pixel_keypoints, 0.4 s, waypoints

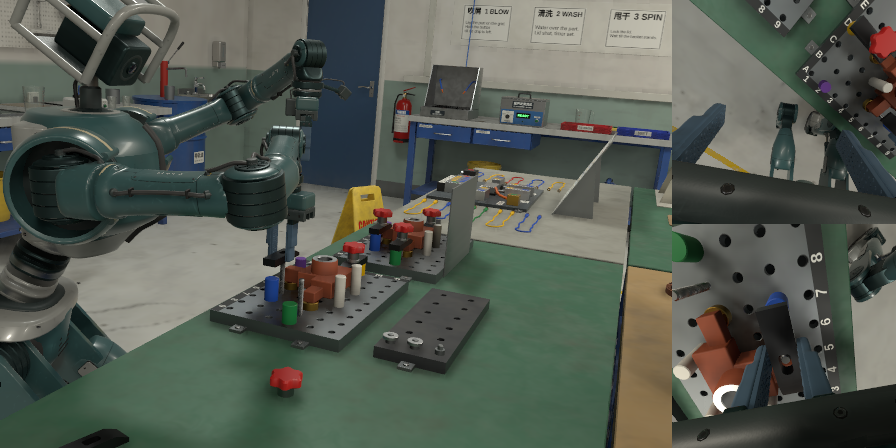R -103 55 1279, -6 97 24, -91 -15 39, 26. L -71 -160 1498, -7 97 24, 7 24 -97, 110. Base. Camera 467, 7 -97 -24

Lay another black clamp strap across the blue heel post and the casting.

R446453500448547505439545497 L470308500 B500500500
